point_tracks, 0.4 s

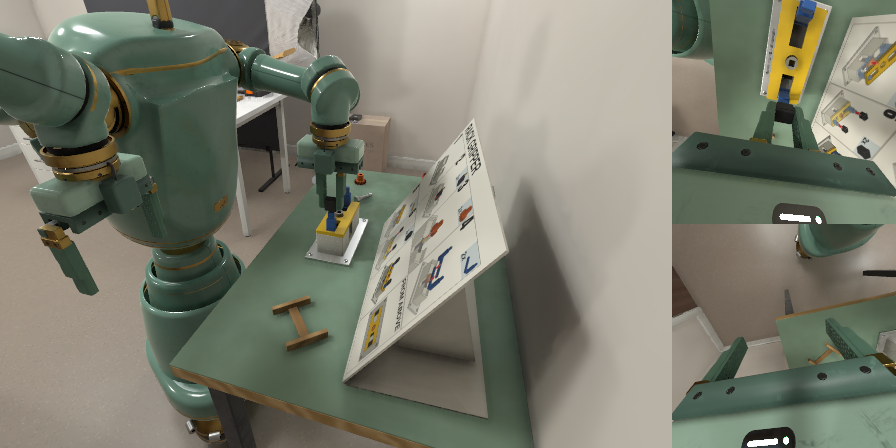R -278 40 457, 0 84 55, 29 -52 80, 110. L -9 -43 665, 0 84 55, 96 16 -25, 23. Base. Camera 1254, -1 -84 -55
0: (88.9, 169.6, 0.391)
1: (81.5, 286.4, 0.405)
2: (159.1, 227.1, 0.509)
10: (329.6, 140.1, 0.599)
11: (341.2, 202.1, 0.660)
12: (319.7, 198.9, 0.670)
base: (0.000, 0.000, 0.000)

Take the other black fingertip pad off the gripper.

0: (89.0, 169.7, 0.391)
1: (81.6, 286.5, 0.405)
2: (159.1, 227.2, 0.509)
10: (329.5, 137.3, 0.597)
11: (335.4, 199.0, 0.660)
12: (325.2, 197.5, 0.665)
